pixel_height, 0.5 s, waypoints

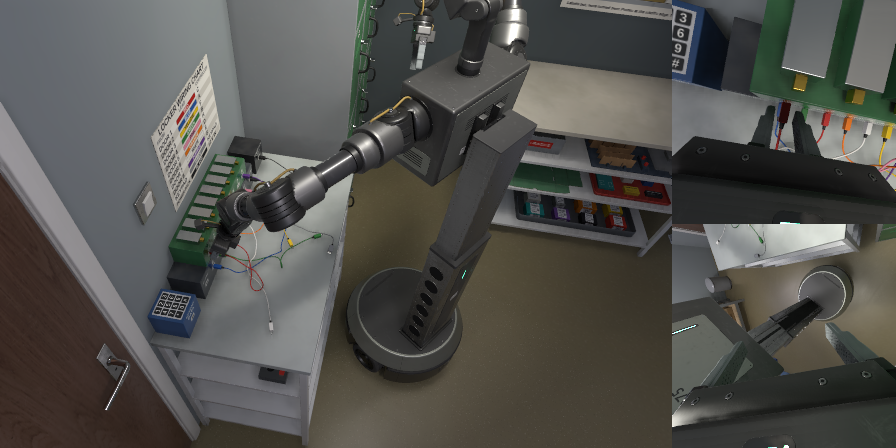R 310 869 1414, -8 83 -55, 3 55 83, 110. L -325 1210 865, -42 91 7, 17 0 99, 26. Base. Camera 1348, 3 77 63, 100 -5 0

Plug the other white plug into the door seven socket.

R415065480 L220250159499530499500 B500500500
